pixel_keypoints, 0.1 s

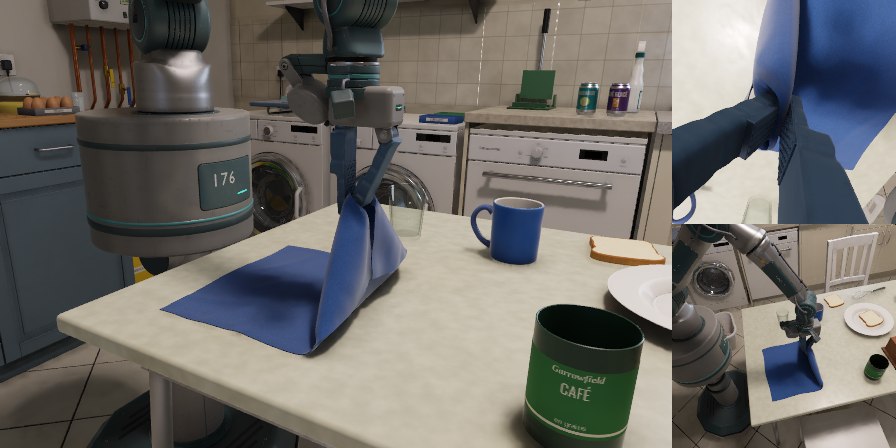R 19 -25 658, -1 96 28, -88 -14 45, 2. Camera 294, 1 -96 -28

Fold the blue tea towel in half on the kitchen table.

R503330515507470516496468512
